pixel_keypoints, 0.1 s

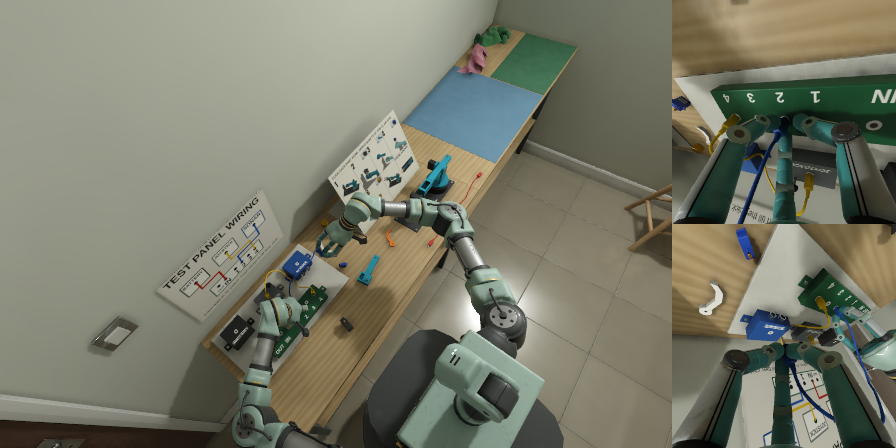R -41 95 1242, -49 63 60, -48 38 -79, 8, tips 0 -9 146, 7 7 147, -16 6 152. L -136 304 1235, 18 21 96, -24 96 -16, 16, tips 0 21 147, 12 -6 150, -12 -5 149. Base. Camera 2069, -10 -52 -85

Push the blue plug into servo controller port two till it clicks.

R504507500489537497487541504t500500500i485498493m515498495 L450630500460633501461624499t500499500i488505495m513504495 B500500500
